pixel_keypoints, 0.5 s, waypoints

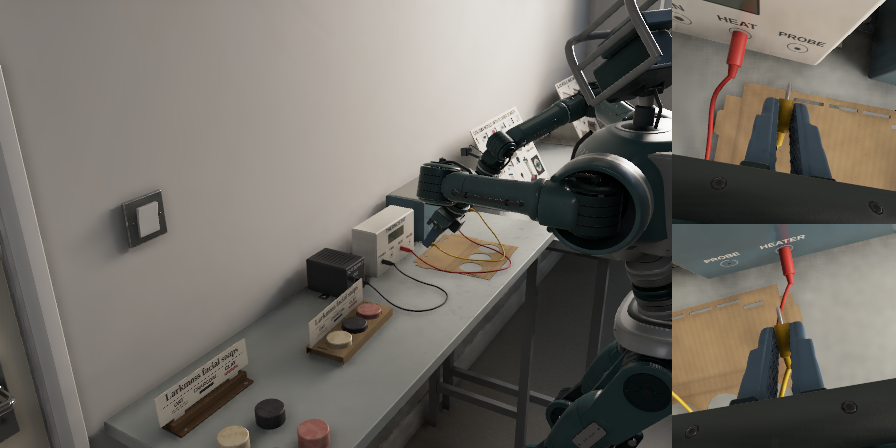R 371 -50 1835, -32 76 57, 57 -33 76, 11. L 250 46 1734, -39 70 60, 56 -33 76, 11. Base. Camera 1604, -4 -93 -37

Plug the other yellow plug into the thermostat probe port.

R648422500628474502630471498 L609476505589522503586526508 B500500500
